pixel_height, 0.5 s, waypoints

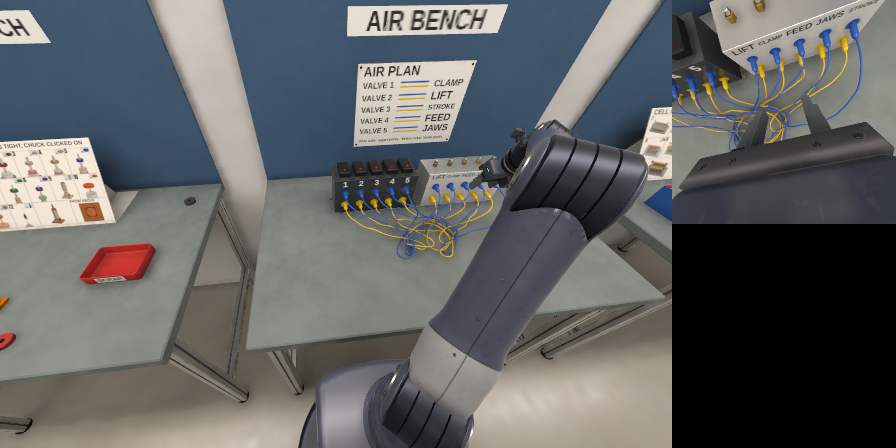R 443 447 595, -5 87 49, 99 0 11, 51. Base. Camera 657, 0 72 69, 100 0 0

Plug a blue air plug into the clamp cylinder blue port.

R484184215500500500500 B500500500
